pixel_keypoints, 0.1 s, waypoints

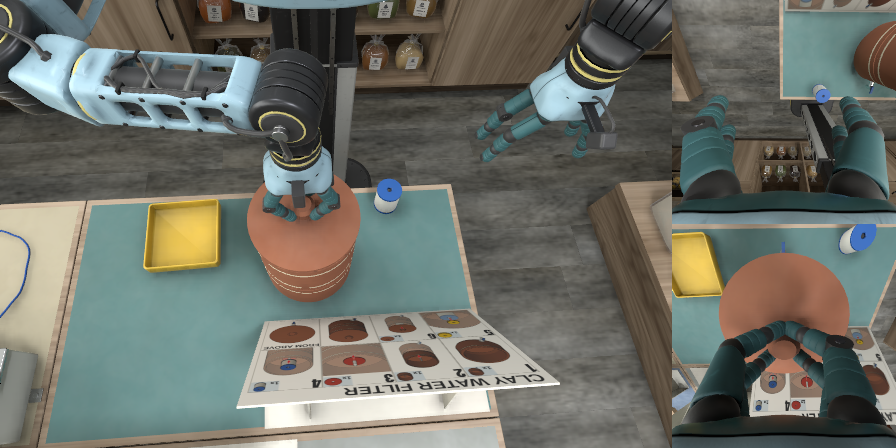R -49 -31 581, -2 40 92, 100 -5 5, 0, tips 19 -4 128, 19 6 129, -19 17 130, -19 -17 130. L 277 -117 562, -3 40 92, -100 5 -6, 112, tips 19 66 131, 19 -66 131, -19 -66 131, -19 66 131. Base. Camera 818, 3 -40 -92

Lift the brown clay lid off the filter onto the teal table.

R460384456458458465472457465t499519488i500469477m500463477r500538476 L744282503648377502738372502 B500500500
